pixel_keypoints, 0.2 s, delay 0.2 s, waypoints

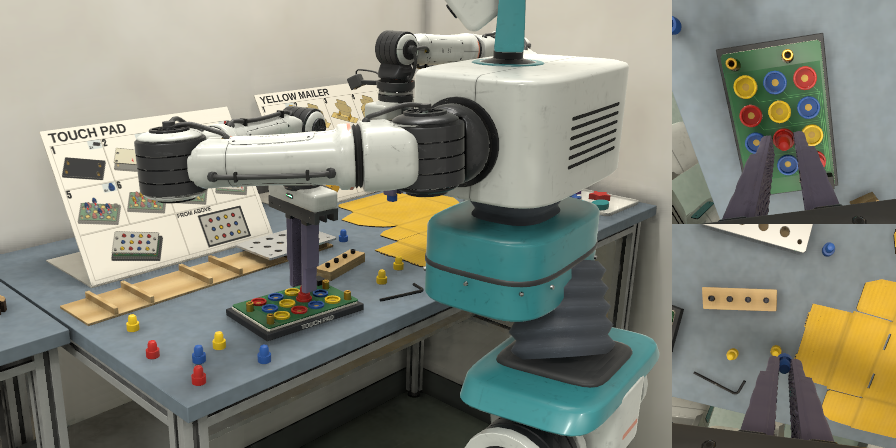R 109 -68 1460, 0 95 31, 63 -24 74, 12. L -55 95 1280, 0 95 31, -61 -24 75, 23. Base. Camera 1354, 0 -95 -30

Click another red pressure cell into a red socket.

R558351500553446503559443497 L445463475437562480456577472 B500500500
